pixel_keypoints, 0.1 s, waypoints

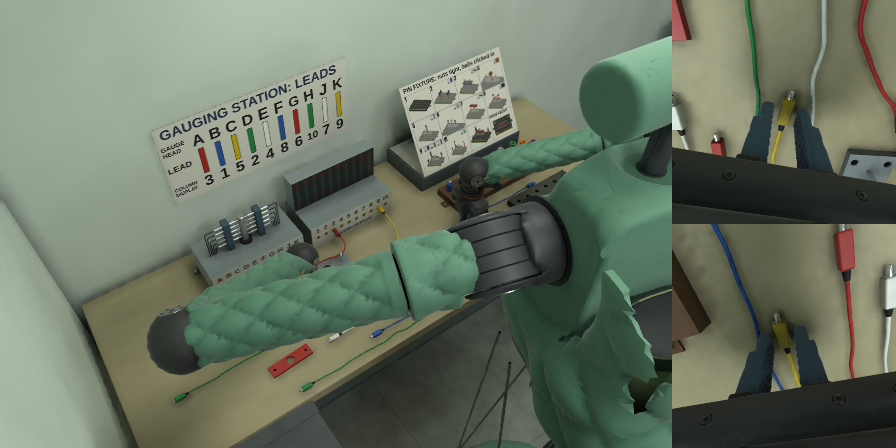R 406 -3 1791, 6 69 72, 50 60 -62, 22. L -74 234 1599, 6 69 72, -38 -65 66, 22. Base. Camera 1332, -5 -69 -72

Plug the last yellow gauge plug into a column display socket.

R633460505625495505633507505 L468588506470619505475636505 B500500500
